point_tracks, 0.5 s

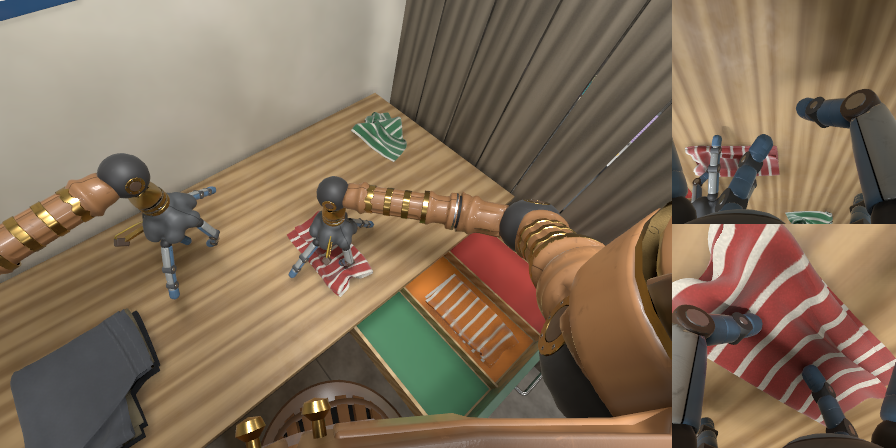R -8 82 1017, -1 55 84, -59 -68 43, 70, tips 0 -45 179, 146 0 158, -1 45 179, -146 0 157. L -358 44 853, 11 47 88, -99 -6 16, 44, tips 0 32 179, 146 0 158, 0 -32 179, -146 0 158. Base. Head -15 57. Camera 1739, 0 -54 -84
0: (332.4, 228.9, 0.917)
1: (341.0, 260.2, 0.998)
2: (323.9, 239.3, 1.037)
3: (0.000, -0.045, 0.179)
4: (0.146, 0.000, 0.158)
5: (-0.001, 0.045, 0.179)
6: (-0.146, 0.000, 0.157)
10: (171.6, 217.5, 0.748)
11: (185.5, 239.0, 0.858)
12: (208.1, 240.7, 0.848)
13: (0.000, 0.032, 0.179)
14: (0.146, 0.000, 0.158)
15: (0.000, -0.032, 0.179)
16: (-0.146, 0.000, 0.158)
base: (0.000, 0.000, 0.000)
head: (-0.261, 0.995)

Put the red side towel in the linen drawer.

0: (346.9, 229.8, 0.920)
1: (354.8, 261.2, 1.000)
2: (336.6, 239.7, 1.040)
3: (0.000, -0.047, 0.180)
4: (0.146, 0.000, 0.157)
5: (-0.002, 0.045, 0.180)
10: (171.6, 217.4, 0.748)
11: (185.4, 238.9, 0.858)
12: (208.2, 240.7, 0.848)
14: (0.146, 0.000, 0.157)
15: (0.000, -0.031, 0.179)
